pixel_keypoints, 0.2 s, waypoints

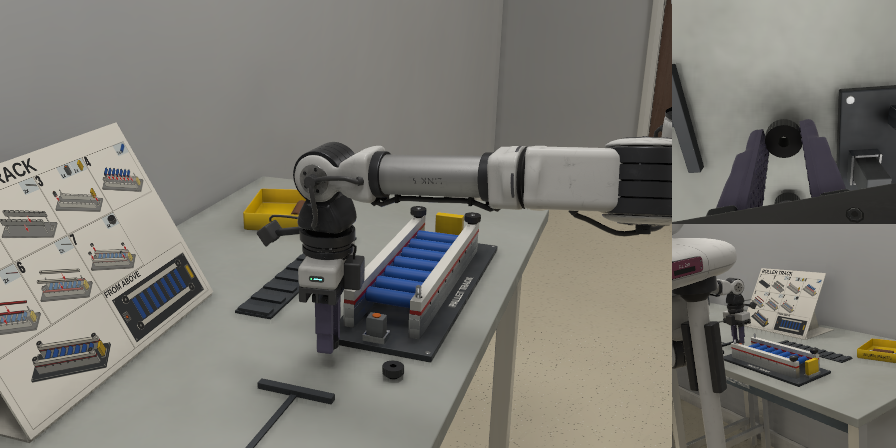R -10 148 1057, 0 94 34, 23 -33 92, 26. Base. Camera 1354, -1 -94 -34

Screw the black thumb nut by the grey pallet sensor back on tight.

R491509493491643505493633483 B500500500
